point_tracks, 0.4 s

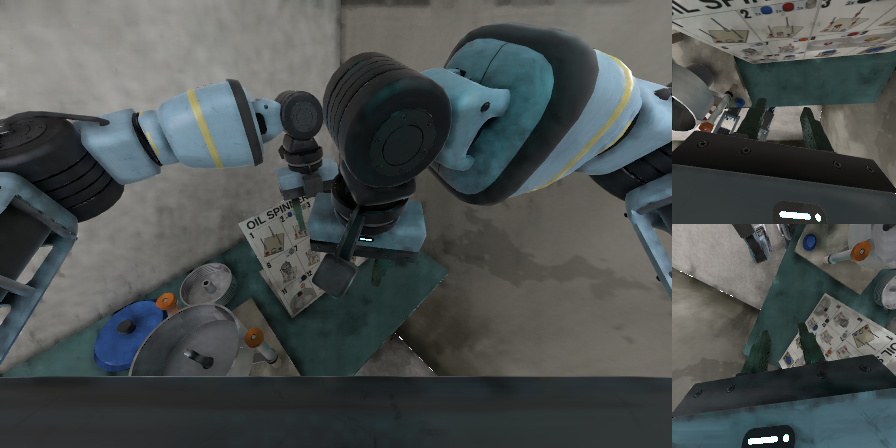R 31 69 310, 0 68 74, -99 -11 10, 38. L -46 -8 485, 9 82 56, 93 -27 25, 49. Base. Camera 635, 0 -67 -74
0: (365.8, 210.4, 0.222)
1: (378.4, 275.5, 0.307)
2: (336.3, 270.0, 0.313)
10: (304.9, 165.7, 0.417)
11: (328.8, 215.1, 0.494)
12: (298.4, 223.6, 0.476)
base: (0.000, 0.000, 0.000)

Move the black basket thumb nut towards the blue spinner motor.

0: (365.1, 210.8, 0.221)
1: (378.1, 275.8, 0.307)
2: (335.9, 270.4, 0.312)
10: (304.4, 165.8, 0.417)
11: (328.5, 215.2, 0.493)
12: (298.1, 223.8, 0.475)
base: (0.024, -0.028, -0.025)
